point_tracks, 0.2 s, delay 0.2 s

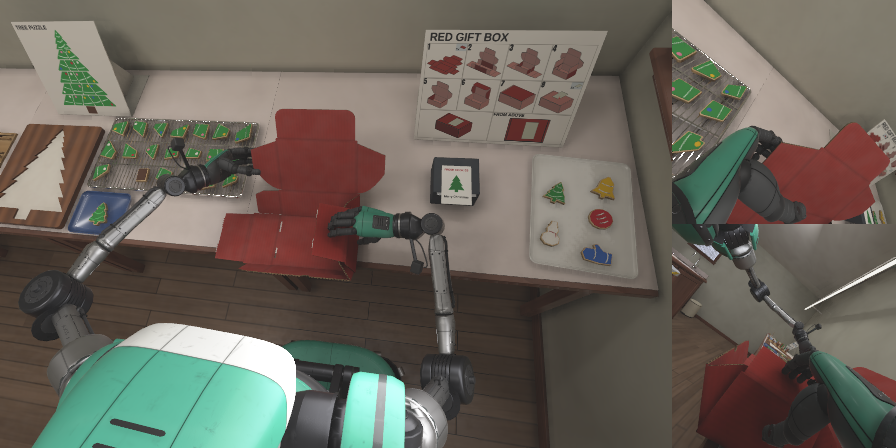R 28 34 938, -54 24 80, -83 -29 -48, 76, tips 15 1 124, 21 92 126, 4 93 125, -12 93 121, -27 90 109. L -210 -164 972, 99 4 12, 7 64 -77, 79, tips 15 0 124, 21 -94 126, 4 -94 125, -12 -95 122, -27 -94 107. Base. Camera 1764, -12 -37 -92
0: (375.3, 224.9, 0.841)
1: (360.7, 241.0, 0.960)
2: (330.2, 230.8, 0.915)
3: (0.015, 0.001, 0.124)
4: (0.021, 0.092, 0.126)
5: (0.004, 0.093, 0.125)
6: (-0.012, 0.093, 0.121)
7: (-0.027, 0.090, 0.109)
10: (209.9, 158.5, 0.957)
11: (254.5, 171.2, 0.934)
12: (258.1, 152.2, 1.010)
13: (0.015, 0.000, 0.124)
14: (0.021, -0.094, 0.126)
15: (0.004, -0.094, 0.125)
16: (-0.012, -0.095, 0.122)
17: (-0.027, -0.094, 0.107)
base: (0.000, 0.000, 0.000)

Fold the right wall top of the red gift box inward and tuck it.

0: (375.1, 225.0, 0.842)
1: (360.6, 241.0, 0.961)
2: (330.2, 231.0, 0.916)
5: (0.003, 0.091, 0.125)
6: (-0.012, 0.093, 0.122)
7: (-0.027, 0.094, 0.107)
10: (205.7, 164.2, 0.939)
11: (250.6, 178.6, 0.915)
12: (255.3, 155.9, 0.986)
13: (0.015, 0.000, 0.125)
14: (0.021, -0.095, 0.126)
15: (0.004, -0.095, 0.125)
17: (-0.027, -0.096, 0.107)
